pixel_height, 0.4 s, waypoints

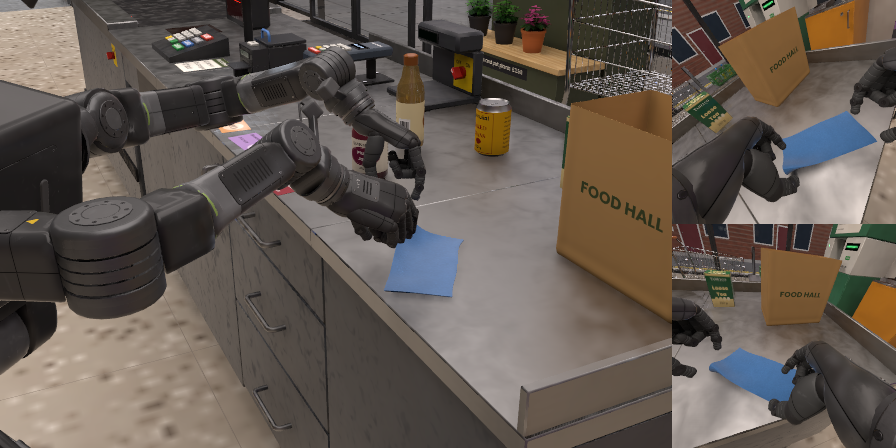R 61 483 1023, 15 86 48, 98 -8 -16, 27, tips 15 18 125, 15 76 125, 6 44 74, -10 40 66, -21 39 59. L 85 482 1169, 4 96 -27, -98 8 16, 28, tips 15 -17 124, 15 -77 125, 7 -44 74, -10 -40 66, -21 -39 60. Camera 568, -1 42 91, 100 2 0

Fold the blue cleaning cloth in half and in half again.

R386231085500500500501t500500500i500500500m500500499r500500500l501500500 L408212041500510498501t500500500m500500500r500500500l500500500
